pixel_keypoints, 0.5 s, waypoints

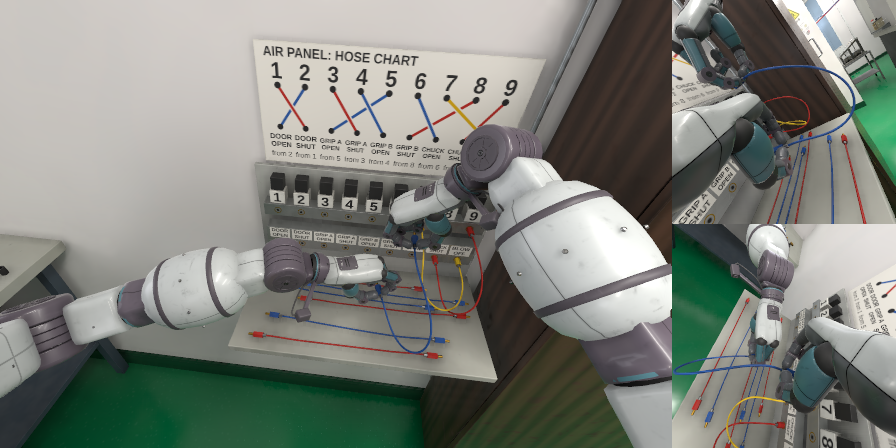R 164 45 641, 18 66 73, -93 -14 35, 0, tips 24 45 133, 27 72 136, 8 56 79. L 104 162 722, 47 56 68, -85 49 18, 0, tips 24 -44 133, 27 -71 136, 8 -56 79. Base. Camera 708, 4 -78 -63

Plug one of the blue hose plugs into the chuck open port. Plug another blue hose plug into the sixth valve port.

R567438525573501524564501521t501509496i502490495m500500501 L532531596552570576559566572t501491496i502509495m500500500
